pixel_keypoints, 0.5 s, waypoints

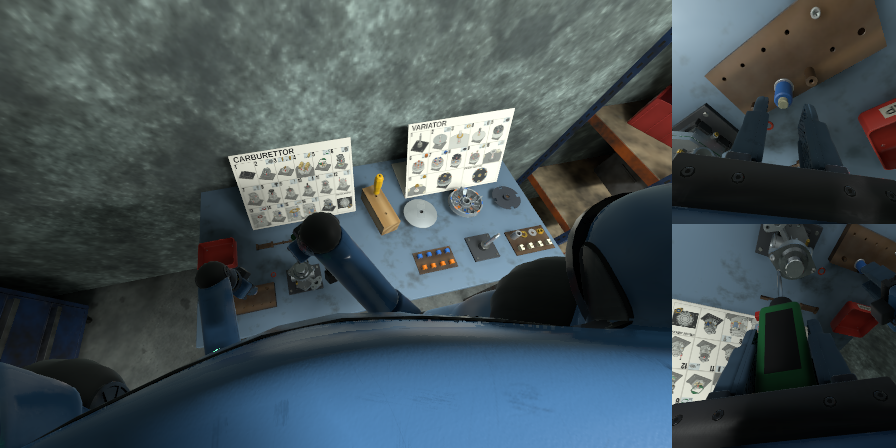R -81 62 682, -24 21 95, -74 59 -32, 46. L -287 207 848, 7 35 93, -84 -48 25, 32. Base. Camera 930, 0 -46 -89

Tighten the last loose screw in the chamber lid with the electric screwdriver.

R477527522479527515464545522 L396585500 B500500500
